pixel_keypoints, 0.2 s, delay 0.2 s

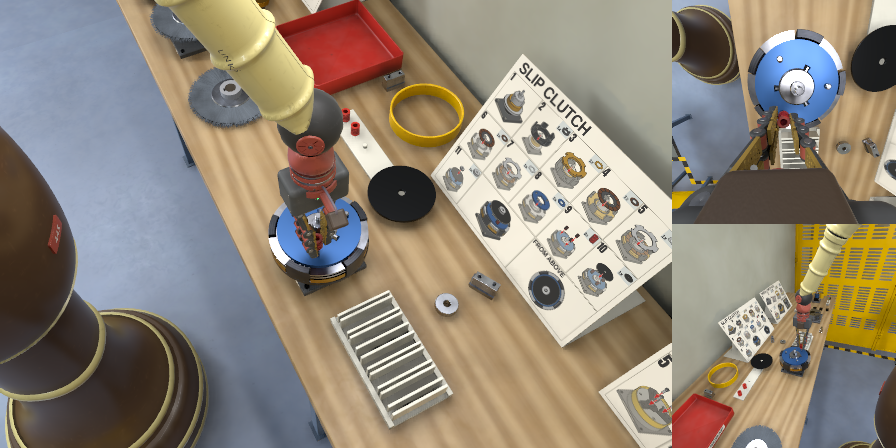R -31 23 950, 0 54 84, 89 -39 24, 18. Base. Camera 962, 0 -54 -84

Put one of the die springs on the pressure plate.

R477463511470531511488520509 B500500500
